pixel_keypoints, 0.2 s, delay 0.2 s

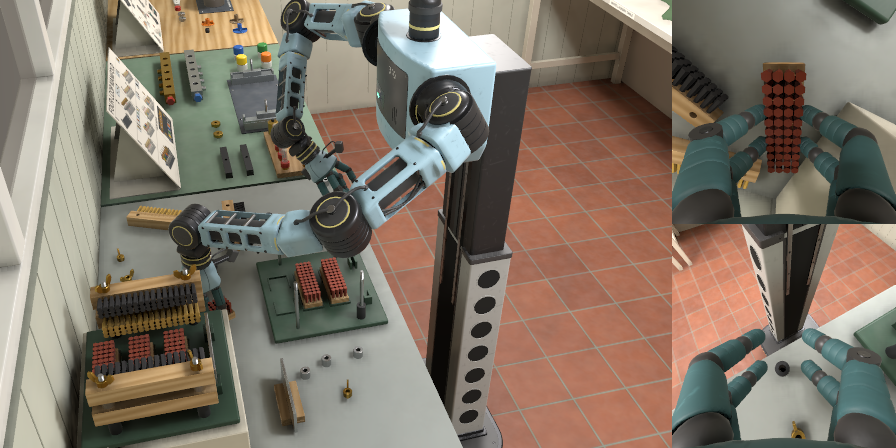R 33 -76 1852, 69 68 25, -28 57 -78, 34, tips 19 -25 131, 19 25 131, -19 26 131, -19 -26 131. L -274 182 1518, 0 81 59, 62 46 -64, 28, tips 19 22 130, 19 -23 131, -19 -23 131, -19 22 130. Base. Camera 1115, -1 -81 -59

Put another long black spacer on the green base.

R479405500515445502509464498t500500500i500500500m500501500r500500500 L362558496372631499365618493t500479491i500533483m500532484r500468484
